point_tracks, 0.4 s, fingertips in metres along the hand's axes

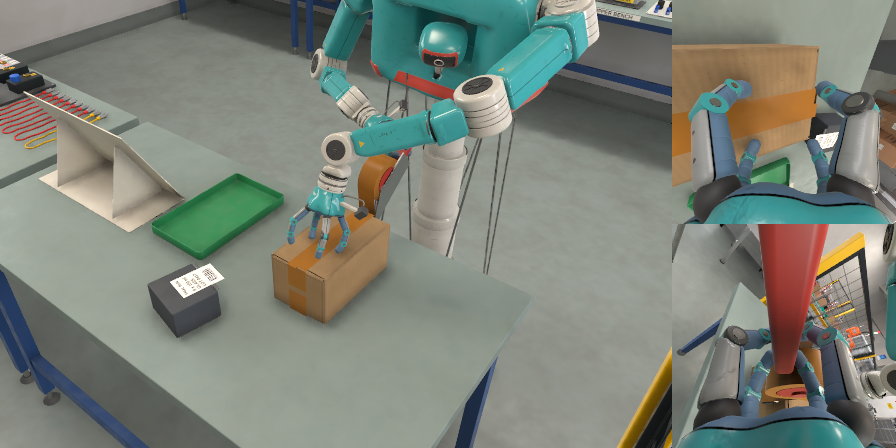R 161 -173 1436, 54 67 -51, -79 19 -59, 27, tips 0 -20 122, 20 0 123, 0 20 122, -21 0 123. L -44 42 1267, -26 92 30, 17 35 -92, 90, tips 0 52 123, 52 0 123, 0 -52 123, -51 0 123. Base. Camera 969, 1 -79 -61
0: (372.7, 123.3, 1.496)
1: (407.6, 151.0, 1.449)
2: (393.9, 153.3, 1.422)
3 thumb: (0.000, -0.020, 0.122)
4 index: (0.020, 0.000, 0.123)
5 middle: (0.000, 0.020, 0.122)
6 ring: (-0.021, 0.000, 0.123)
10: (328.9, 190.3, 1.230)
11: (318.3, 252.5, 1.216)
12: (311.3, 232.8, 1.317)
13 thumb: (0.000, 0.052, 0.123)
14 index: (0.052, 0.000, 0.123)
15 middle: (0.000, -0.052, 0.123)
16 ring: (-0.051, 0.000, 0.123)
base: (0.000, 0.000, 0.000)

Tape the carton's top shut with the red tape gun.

0: (368.6, 125.0, 1.483)
1: (402.0, 153.4, 1.433)
2: (392.3, 155.6, 1.415)
3 thumb: (-0.001, 0.003, 0.108)
4 index: (-0.016, 0.006, 0.096)
5 middle: (-0.004, -0.022, 0.078)
6 ring: (0.021, 0.005, 0.087)
10: (329.2, 193.9, 1.237)
11: (318.4, 256.5, 1.218)
12: (310.9, 235.1, 1.328)
13 thumb: (0.000, 0.052, 0.124)
14 index: (0.053, 0.000, 0.125)
15 middle: (0.000, -0.061, 0.123)
16 ring: (-0.052, 0.000, 0.123)
